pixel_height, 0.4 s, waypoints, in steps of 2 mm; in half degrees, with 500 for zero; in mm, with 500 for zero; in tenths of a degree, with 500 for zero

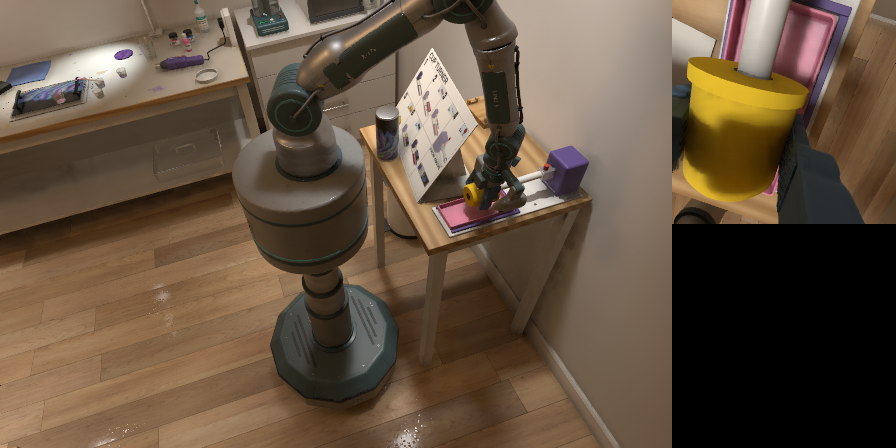R 323 931 853, -2 99 13, 29 12 -95, 66. Base. Camera 1843, -7 75 66, 100 10 0

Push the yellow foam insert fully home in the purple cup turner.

R487202456500500500490 B500500500
